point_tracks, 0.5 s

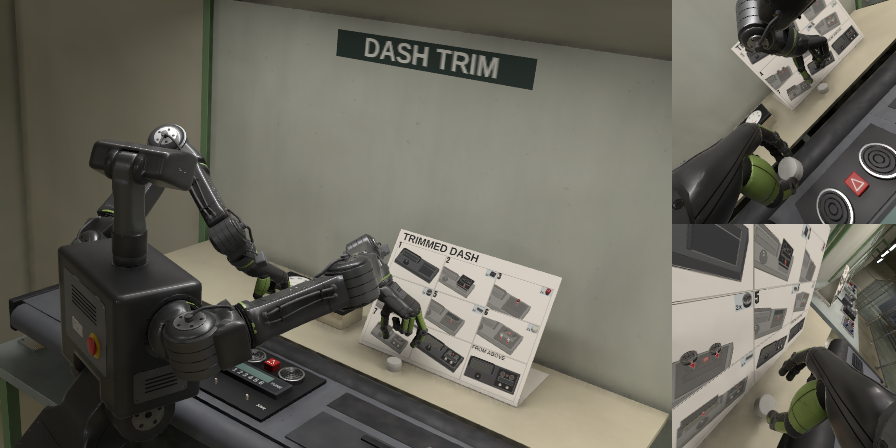R 149 261 1799, -8 94 33, 93 19 -33, 52, tips 15 14 124, 23 80 125, 6 80 125, -10 40 66, -22 39 59. L -145 197 1765, -3 95 31, -78 17 -60, 27, tips 16 -26 124, 24 -67 125, 7 -67 125, -10 -43 56, -22 -42 51. Base. Camera 887, 8 -94 -33
0: (405.0, 288.7, 1.759)
1: (384.8, 332.5, 1.811)
2: (414.4, 339.8, 1.787)
3: (0.015, 0.014, 0.124)
4: (0.023, 0.080, 0.125)
5: (0.006, 0.080, 0.125)
6: (-0.010, 0.040, 0.066)
7: (-0.022, 0.039, 0.059)
10: (271.3, 260.4, 1.728)
11: (262.2, 312.4, 1.751)
12: (279.4, 307.6, 1.779)
13: (0.016, -0.026, 0.124)
14: (0.024, -0.067, 0.125)
15: (0.007, -0.067, 0.125)
16: (-0.010, -0.043, 0.056)
17: (-0.022, -0.042, 0.051)
base: (0.000, 0.000, 0.000)

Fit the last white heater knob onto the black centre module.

0: (401.2, 299.4, 1.764)
1: (381.1, 342.8, 1.815)
2: (410.7, 350.4, 1.791)
3: (0.015, 0.013, 0.124)
5: (0.006, 0.081, 0.125)
7: (-0.021, 0.039, 0.059)
10: (271.2, 260.4, 1.728)
11: (264.8, 311.6, 1.755)
12: (276.6, 308.3, 1.775)
13: (0.019, -0.053, 0.114)
14: (0.022, -0.052, 0.120)
15: (0.006, -0.055, 0.120)
16: (-0.010, -0.044, 0.056)
